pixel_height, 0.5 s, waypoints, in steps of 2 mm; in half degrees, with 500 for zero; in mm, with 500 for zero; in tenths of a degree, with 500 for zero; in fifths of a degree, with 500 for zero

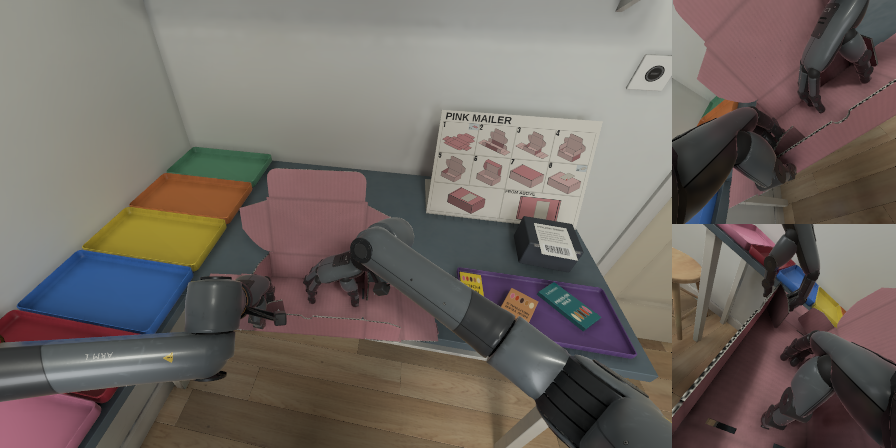R -6 604 436, -1 100 1, -98 -1 19, 80, tips 17 -2 124, 28 93 125, 6 95 124, -17 95 121. L -150 571 371, 0 100 1, -3 1 -100, 23, tips 17 -29 123, 26 -72 124, 6 -66 124, -14 -64 121. Base. Head 9 41. Camera 1402, 0 66 75, 100 0 0

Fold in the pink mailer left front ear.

R334301392499500499485t500507501i500498500m500499501r500500500 L251315414499477501501t499501501i500500501m500500500r500499500 B500500500 E500500
